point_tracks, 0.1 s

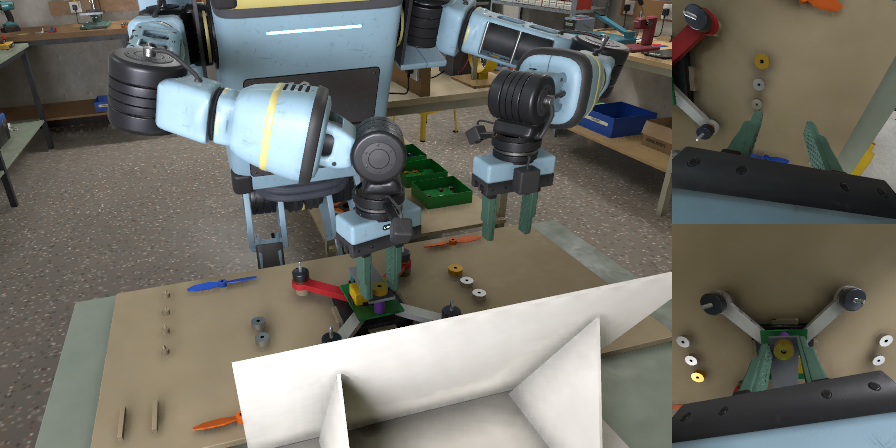R 63 89 789, 4 89 45, -88 25 -40, 34. L 270 7 855, 5 89 45, 96 -16 22, 54. Base. Camera 525, -4 -89 -45
0: (377.8, 209.9, 0.734)
1: (394.1, 278.7, 0.799)
2: (362.5, 289.7, 0.778)
10: (513.7, 155.2, 0.801)
11: (526.5, 223.4, 0.864)
12: (484.6, 231.0, 0.847)
base: (0.000, 0.000, 0.000)

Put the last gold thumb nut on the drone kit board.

0: (377.8, 209.2, 0.734)
1: (397.1, 282.7, 0.788)
2: (359.9, 284.4, 0.788)
10: (513.7, 155.1, 0.801)
11: (526.5, 223.3, 0.864)
12: (484.6, 230.9, 0.847)
